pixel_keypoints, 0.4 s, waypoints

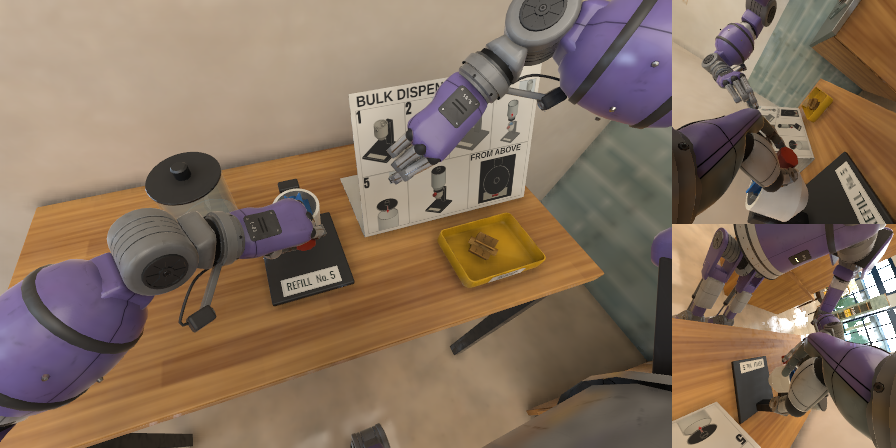R 105 -88 461, -38 29 88, -58 66 -47, 21, tips 15 22 125, 15 72 125, 6 44 74, -10 40 66. L -52 25 482, 18 14 97, -90 41 11, 14, tips 17 -27 124, 17 -67 126, 6 -45 63, -10 -43 55. Base. Head -22 55. Camera 1375, 0 -58 -82

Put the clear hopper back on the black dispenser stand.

R624344499571403497561424501t500500500i500500500m500500500r500500499 L440511494456532496478517495t500501500i500499500m500500500r500500500 B500500500
